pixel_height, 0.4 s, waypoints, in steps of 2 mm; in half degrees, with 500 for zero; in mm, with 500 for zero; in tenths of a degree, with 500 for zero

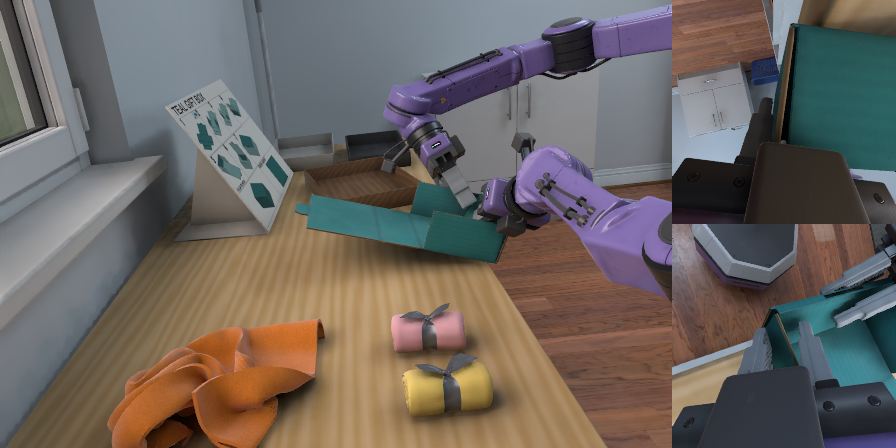R 198 344 958, 40 78 -48, -9 -48 -87, 30. L 218 352 878, -22 55 81, -93 -38 1, 24. Base. Camera 1172, -4 35 93, 99 11 0

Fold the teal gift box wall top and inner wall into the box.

R464201414500500500499 L487221409501500500496 B500500500
